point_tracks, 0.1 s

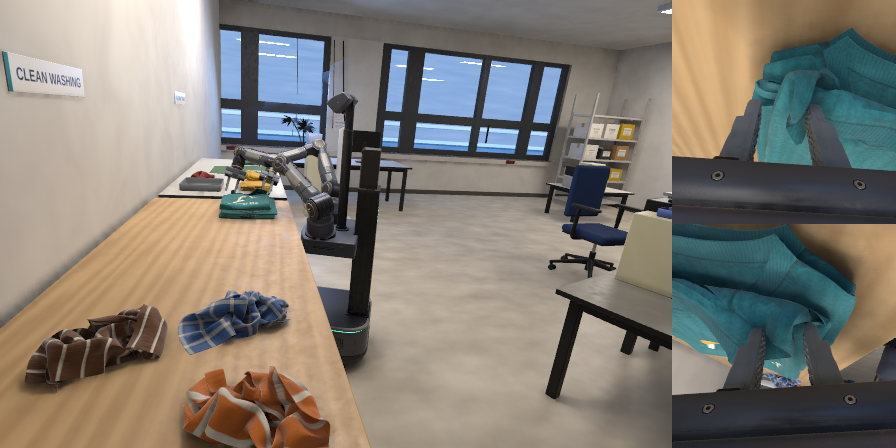R -400 -186 2131, -12 85 -51, 91 30 30, 31. L -586 -191 2088, -21 95 -22, 92 27 29, 36. Base. Camera 1318, 7 -96 -28
0: (269.1, 173.9, 2.193)
1: (260.4, 188.9, 2.124)
2: (269.0, 191.9, 2.139)
10: (235.6, 168.9, 2.115)
11: (234.8, 190.2, 2.096)
12: (224.8, 187.2, 2.079)
base: (0.000, 0.000, 0.000)

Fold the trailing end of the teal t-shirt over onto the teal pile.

0: (269.2, 173.7, 2.192)
1: (260.0, 188.7, 2.123)
2: (269.6, 192.0, 2.140)
10: (235.3, 169.1, 2.114)
11: (234.6, 190.3, 2.095)
12: (224.5, 187.4, 2.079)
